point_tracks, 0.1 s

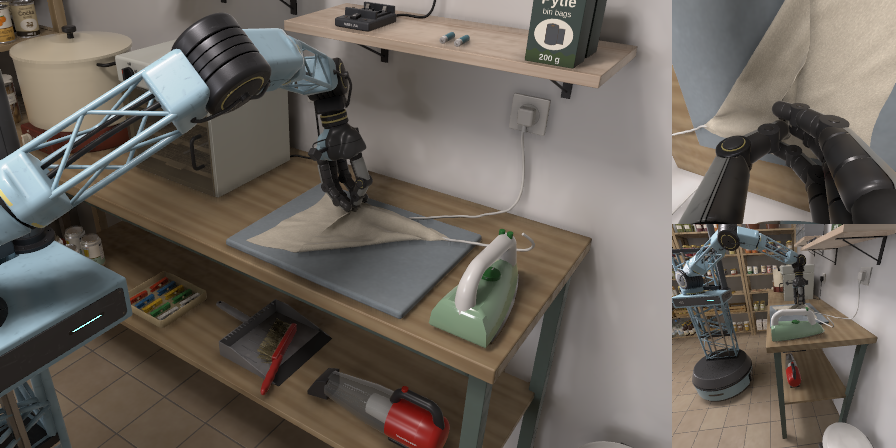R 39 -57 1484, 22 92 32, -74 -5 67, 0, tips 0 -5 176, 30 -6 173, 0 16 180, -30 -8 174. Camera 1631, 0 -87 -50
0: (340.3, 148.1, 1.446)
1: (355.2, 198.3, 1.477)
2: (348.6, 198.0, 1.491)
3: (0.000, -0.005, 0.176)
4: (0.030, -0.006, 0.173)
5: (0.000, 0.016, 0.180)
6: (-0.030, -0.008, 0.174)

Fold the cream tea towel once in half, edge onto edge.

0: (323.8, 147.0, 1.473)
1: (339.9, 195.8, 1.506)
2: (333.3, 195.8, 1.519)
3: (0.000, 0.015, 0.164)
5: (0.000, -0.003, 0.173)
6: (-0.030, -0.008, 0.173)
